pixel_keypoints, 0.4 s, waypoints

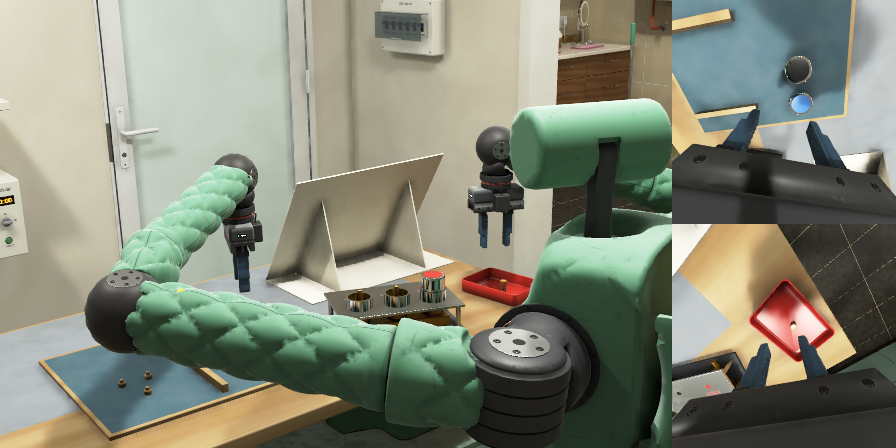R 345 36 1970, 3 96 29, 98 -8 17, 40. L -185 109 1783, 4 96 29, -22 -27 94, 66. Camera 737, -3 -96 -29

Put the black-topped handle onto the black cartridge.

R658444500 L374521504377597504381619504
